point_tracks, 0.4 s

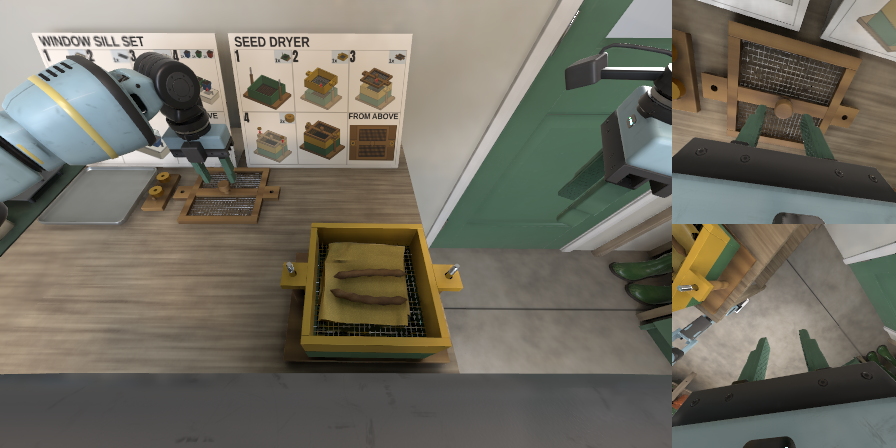R 310 -28 312, 0 59 81, 52 -69 51, 42. L -273 -111 556, 0 58 81, 100 -1 0, 48. Base. Head 0 54. Camera 448, 0 -59 -81
0: (678.4, 113.9, 0.215)
1: (571.1, 217.8, 0.296)
2: (571.7, 187.0, 0.328)
10: (193.4, 129.2, 0.459)
11: (232.9, 175.5, 0.556)
12: (203.6, 175.7, 0.556)
base: (0.000, 0.000, 0.000)
head: (0.001, 0.942)

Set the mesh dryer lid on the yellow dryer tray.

10: (199.1, 137.7, 0.476)
11: (236.3, 181.5, 0.573)
12: (207.9, 181.5, 0.573)
